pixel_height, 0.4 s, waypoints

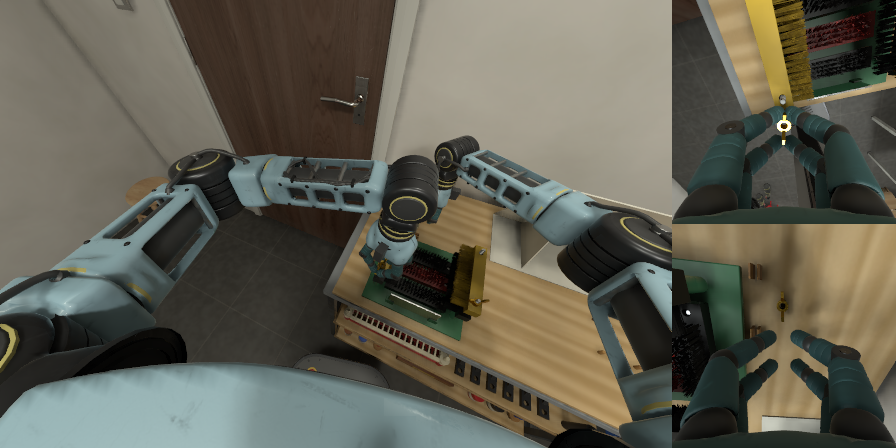R 266 535 416, 0 100 0, 33 0 94, 14, tips 18 -15 131, 19 15 131, -19 15 131, -19 -15 131. L 97 432 205, 0 100 0, 78 0 -63, 0, tips 19 8 130, 19 -7 131, -19 -8 131, -19 7 131. Base. Head 11 54. Camera 612, 0 81 58, 100 0 0

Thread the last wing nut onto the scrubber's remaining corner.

R409216053500500500501t500500500i500500500m500500500r500499501 L381263180t500491496i500515492m500515492r500486493 B500500500 E499500
